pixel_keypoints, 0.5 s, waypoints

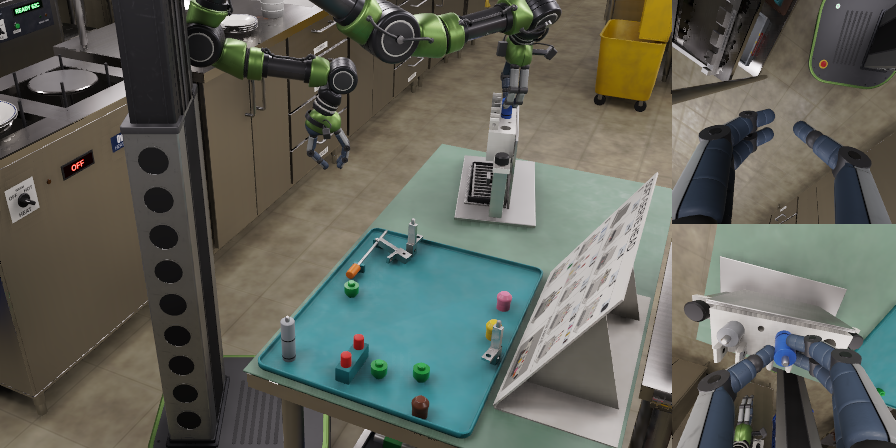R 394 -282 1710, -6 88 48, 10 48 -87, 13, tips 0 -17 145, 12 11 146, -12 16 146. L -10 -160 1946, 19 84 51, -98 19 7, 20, tips 0 19 145, 12 -18 147, -12 -18 147. Base. Camera 1772, 0 -86 -51

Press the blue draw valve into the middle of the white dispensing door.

R679244503669319500671324507t500513495i500491497m500487495 L486344500487409500504404500t500500500i500500500m500500500 B500500500
